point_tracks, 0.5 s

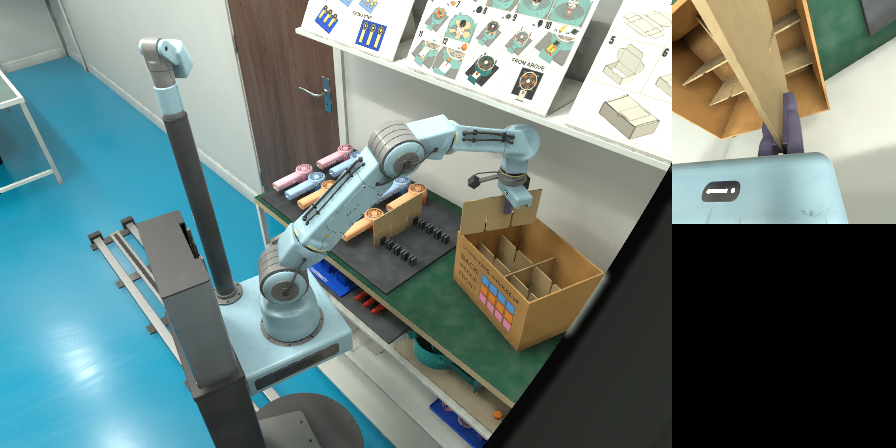R 440 -42 1331, 6 77 63, -19 -61 77, 2. Base. Camera 1085, -7 -78 -63
0: (512.3, 167.7, 1.255)
1: (506.9, 209.4, 1.322)
2: (503.2, 204.3, 1.339)
base: (0.000, 0.000, 0.000)

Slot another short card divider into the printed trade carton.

0: (525.4, 171.4, 1.238)
1: (519.4, 213.2, 1.305)
2: (516.3, 208.5, 1.321)
